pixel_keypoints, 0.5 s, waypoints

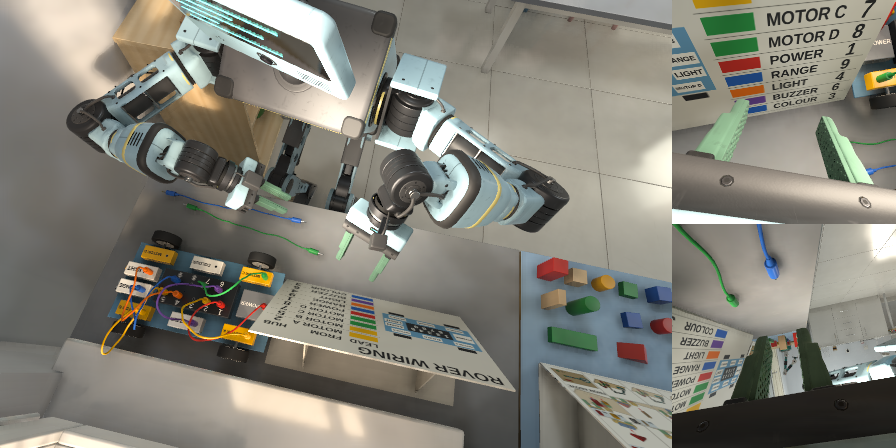R -125 -49 831, 79 38 48, 19 -90 40, 25. L 43 77 686, -32 72 61, -83 -53 18, 65. Base. Camera 1565, 5 -39 -92

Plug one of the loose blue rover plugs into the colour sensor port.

R415461590454502584459478582 L546490500 B500500500
